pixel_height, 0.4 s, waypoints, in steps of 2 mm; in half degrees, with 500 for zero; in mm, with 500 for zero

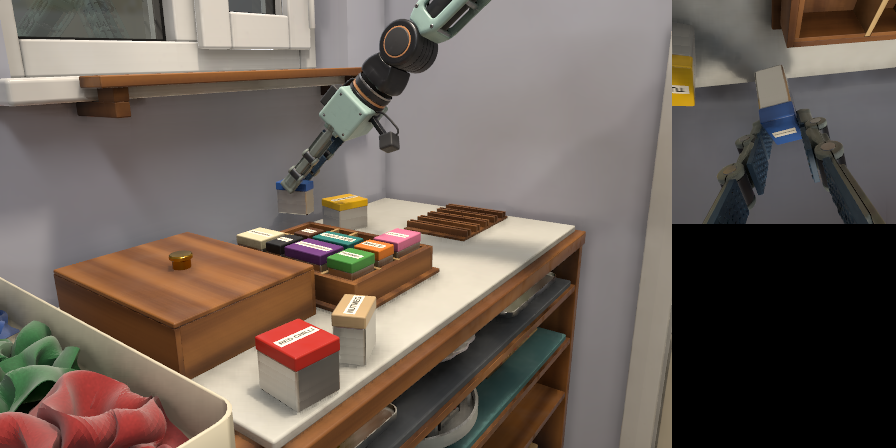R -68 177 924, -62 73 29, -42 0 -91, 28. Camera 1080, -1 27 96, 100 3 0

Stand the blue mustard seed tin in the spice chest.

R308163466499443499490
